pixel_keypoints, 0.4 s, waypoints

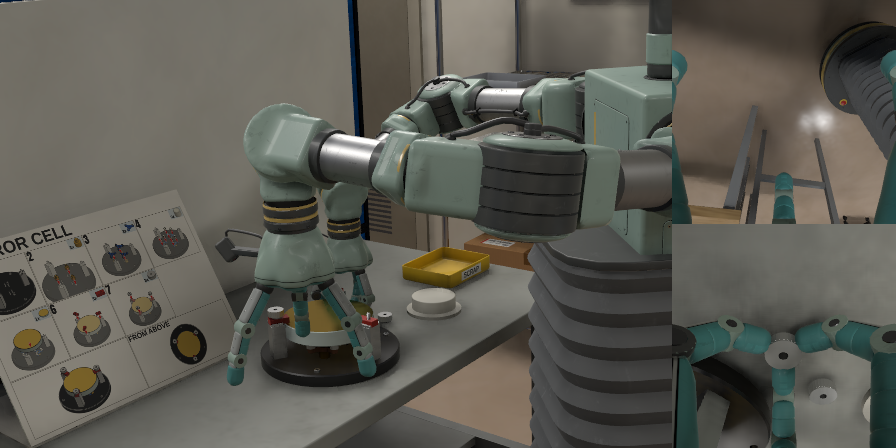R 25 163 1762, 6 96 27, 99 -10 11, 21, tips 0 -19 132, 16 8 133, -16 8 132. L -39 146 1090, 6 96 27, -2 -27 96, 142, tips 0 82 147, 71 -41 147, -71 -41 147. Base. Camera 647, -6 -96 -27

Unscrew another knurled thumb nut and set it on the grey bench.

R509547501500643501525638502t500498500i502501500m499500500 L457541500466652500464738500 B500500500
